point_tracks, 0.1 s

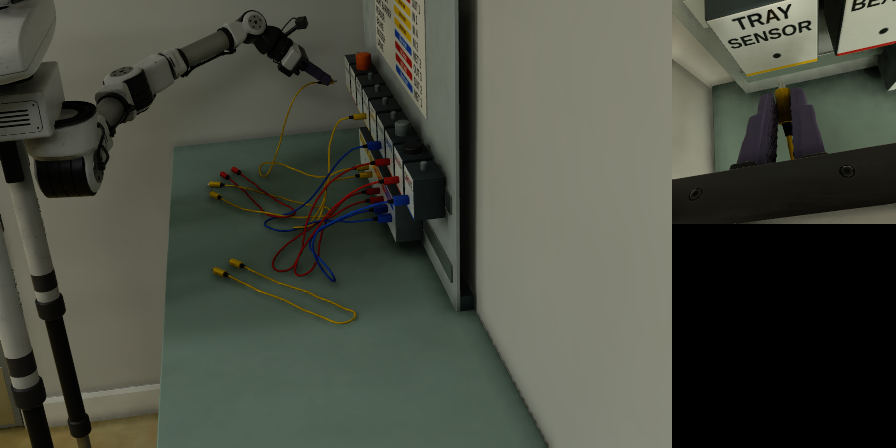R -26 -356 2311, 80 49 34, 13 41 -90, 13. Base. Camera 871, -6 -90 -43
0: (284.5, 50.4, 2.269)
1: (323.7, 75.9, 2.325)
2: (325.4, 79.5, 2.296)
base: (0.000, 0.000, 0.000)

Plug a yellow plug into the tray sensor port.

0: (288.1, 51.0, 2.270)
1: (327.6, 77.0, 2.321)
2: (328.6, 79.3, 2.303)
